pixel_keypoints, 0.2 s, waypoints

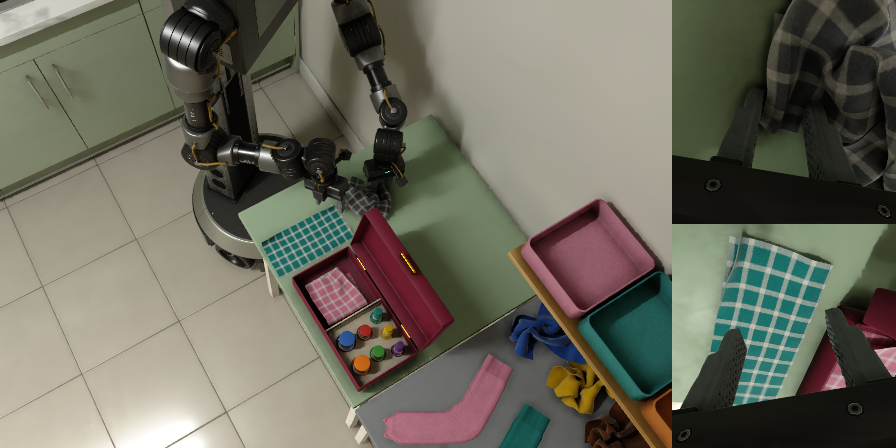R -16 -55 1801, 10 54 84, 88 34 -32, 60. L 133 -111 1955, -4 52 85, -95 23 -19, 31. Base. Camera 1753, 3 -40 -91

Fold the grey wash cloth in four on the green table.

R488430500 L548407501536446501551440501 B500500500
